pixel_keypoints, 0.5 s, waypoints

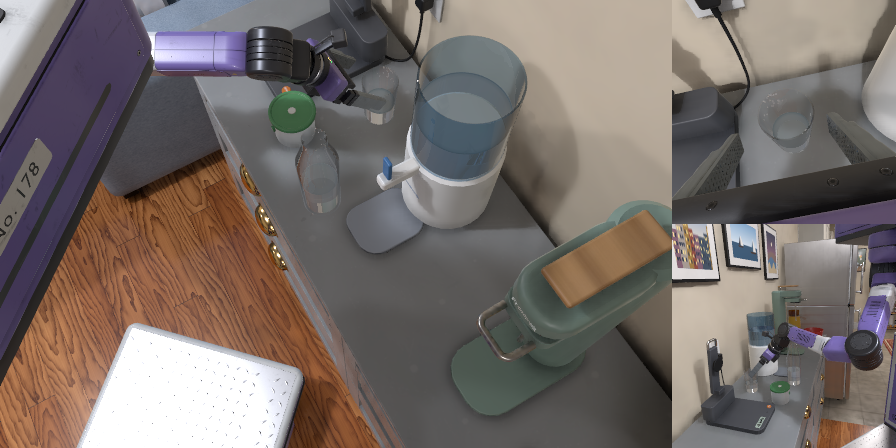R 51 -268 1258, 60 0 80, 50 78 -37, 100. Camera 1164, -4 -41 -91

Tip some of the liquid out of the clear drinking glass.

R479258480504246481535309482
